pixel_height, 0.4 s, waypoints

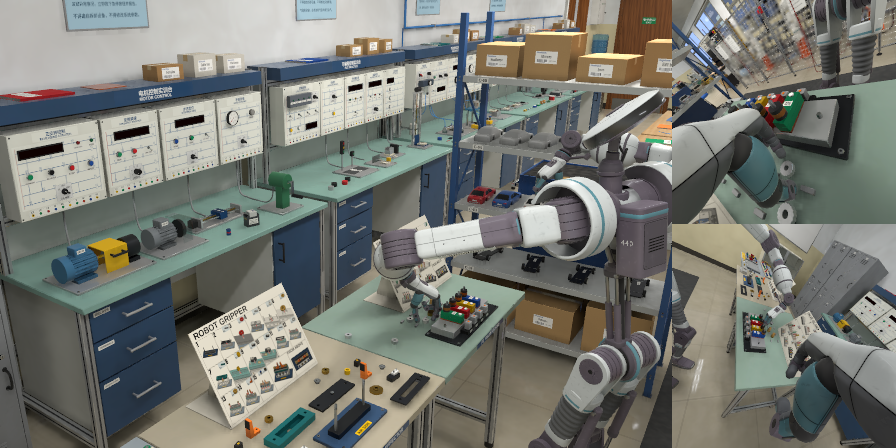R 881 785 2517, 0 100 0, -93 0 -36, 22, tips 24 29 133, 25 88 135, 9 54 92. L 341 1145 2141, 0 100 0, -98 0 -18, 24, tips 21 -27 153, 22 -89 154, 9 -54 92. Base. Camera 1169, 0 34 94, 100 0 0

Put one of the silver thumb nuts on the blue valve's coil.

R546197384500500500501t500500500i500500500m500499500 L425318018500500500501t500500500i500500500m500500500 B500500500
